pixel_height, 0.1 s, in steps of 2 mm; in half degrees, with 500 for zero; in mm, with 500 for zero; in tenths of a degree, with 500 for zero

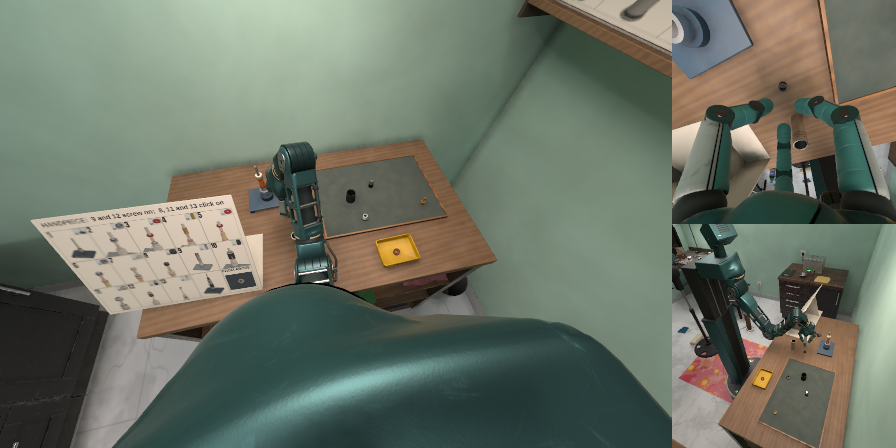R -136 563 404, 0 100 1, 77 0 -63, 30, tips 0 -24 152, 20 12 152, -20 12 152. Base. Camera 1493, 0 86 52, 100 0 0

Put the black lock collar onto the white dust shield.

R291205465500500500505t500497501i503502501m497502501 B500500500
